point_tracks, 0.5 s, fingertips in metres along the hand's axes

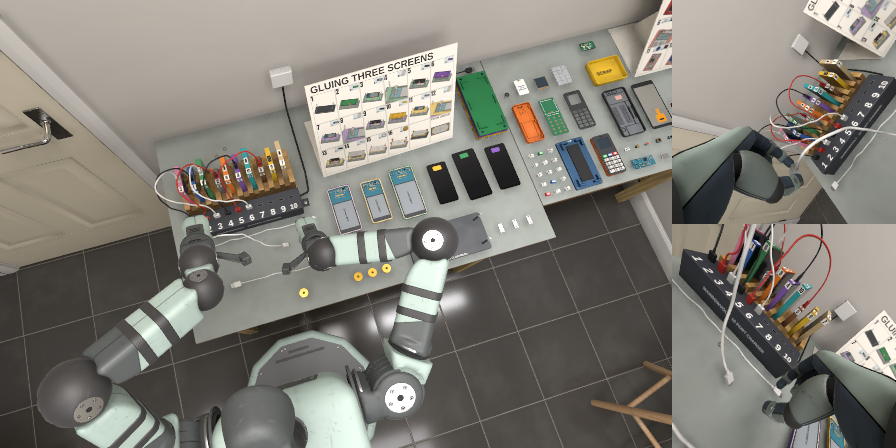R -87 34 1188, -9 28 96, -29 -93 25, 11, tips 13 23 105, 13 56 105, 6 36 63, -8 34 55. L -292 32 987, -18 30 94, 28 93 -25, 5, tips 13 -27 104, 14 -50 105, 6 -38 53, -8 -36 47. Base. Camera 1253, 2 -26 -96
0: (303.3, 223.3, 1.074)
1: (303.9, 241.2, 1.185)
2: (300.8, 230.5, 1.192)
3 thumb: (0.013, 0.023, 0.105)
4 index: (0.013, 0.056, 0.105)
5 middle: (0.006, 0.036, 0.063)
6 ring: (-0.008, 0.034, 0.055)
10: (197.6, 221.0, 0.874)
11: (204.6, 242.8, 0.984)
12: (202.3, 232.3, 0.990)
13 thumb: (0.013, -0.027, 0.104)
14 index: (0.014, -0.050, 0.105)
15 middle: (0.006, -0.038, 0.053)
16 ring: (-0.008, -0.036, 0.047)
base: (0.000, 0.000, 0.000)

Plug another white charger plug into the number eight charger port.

0: (303.2, 223.5, 1.076)
1: (303.8, 241.5, 1.187)
2: (300.7, 230.7, 1.195)
4 index: (0.012, 0.055, 0.105)
5 middle: (0.005, 0.037, 0.063)
10: (197.5, 218.3, 0.861)
11: (205.7, 239.3, 0.972)
12: (203.9, 230.8, 0.977)
13 thumb: (0.014, -0.036, 0.101)
14 index: (0.015, -0.041, 0.102)
15 middle: (0.006, -0.037, 0.053)
16 ring: (-0.008, -0.035, 0.047)
